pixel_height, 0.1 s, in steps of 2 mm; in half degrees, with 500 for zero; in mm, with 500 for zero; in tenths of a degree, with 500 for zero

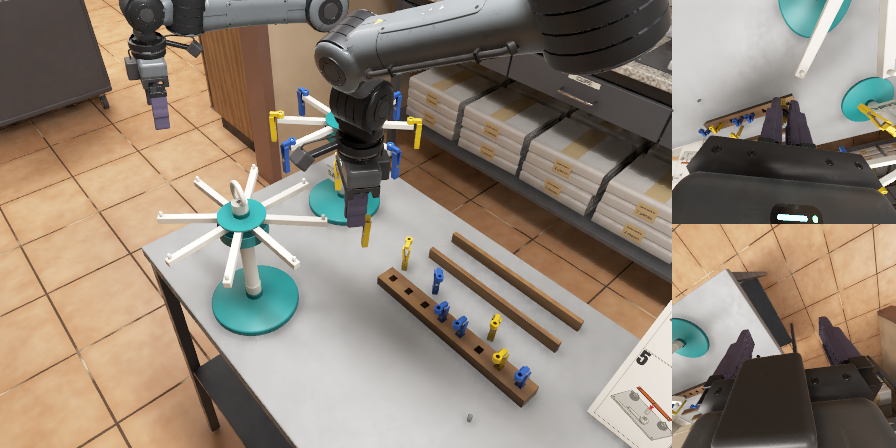R -371 571 962, -9 100 -3, -39 0 92, 94. L 28 568 633, -3 100 0, -17 -1 99, 12. Base. Camera 1594, 0 68 73, 100 0 0

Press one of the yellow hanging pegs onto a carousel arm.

R157110512 L327200527500519501489 B500500500
